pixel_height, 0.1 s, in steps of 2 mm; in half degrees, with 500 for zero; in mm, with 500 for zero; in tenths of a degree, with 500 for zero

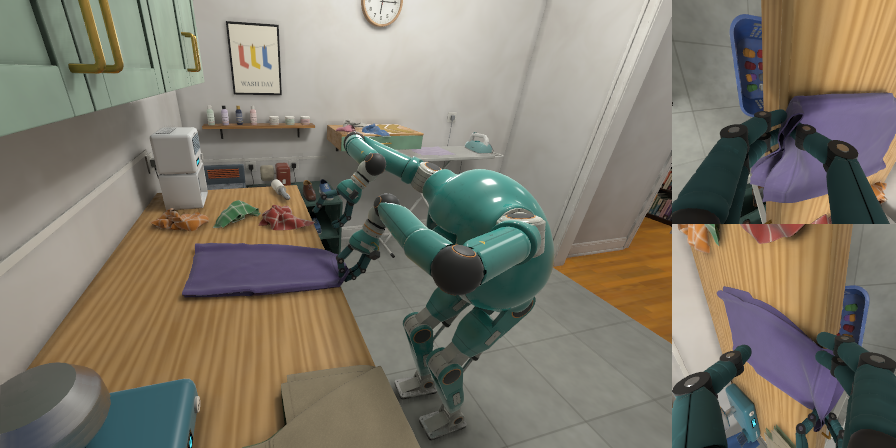R -18 432 930, -65 74 -16, 72 67 18, 72, tips 0 -45 146, 12 44 147, -12 44 147. L 43 528 735, -45 88 -12, -86 -47 -22, 0, tips 0 10 146, 12 -5 148, -12 -4 147. Base. Camera 1433, 1 44 90, 100 -3 0

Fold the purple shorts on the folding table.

R326215500500500500501t500500500i500500500m500500500 L341274453500499500500t500470482i500525486m500521488 B491499500
